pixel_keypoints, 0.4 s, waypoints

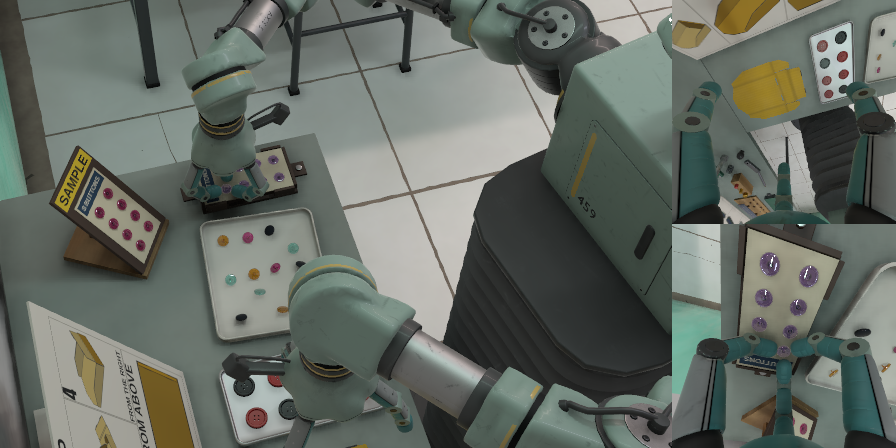R -156 -50 1598, -4 55 83, 4 83 -55, 18, tips 0 -17 133, 15 8 133, -14 8 133. L -10 204 1171, -4 55 83, -48 -74 47, 142, tips 0 82 147, 71 -41 147, -71 -41 147. Base. Camera 1331, 4 -55 -84

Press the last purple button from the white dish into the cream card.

R393341475397402478396441475t500494500i505503500m495503500 B500500500
